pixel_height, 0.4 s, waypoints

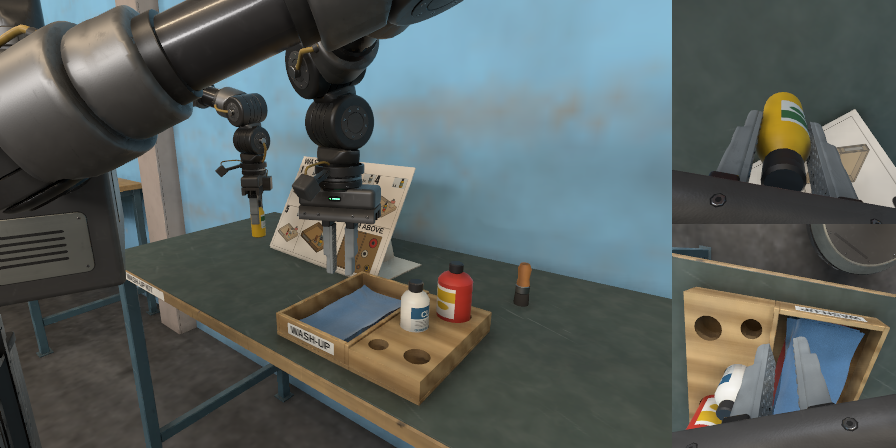R 4 223 574, 0 100 0, -95 0 31, 18. L -220 278 1081, 0 100 0, 3 0 100, 36. Base. Camera 401, 0 27 96, 100 2 0

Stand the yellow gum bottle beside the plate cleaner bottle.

R340264177 L285231122499483500494 B500500500
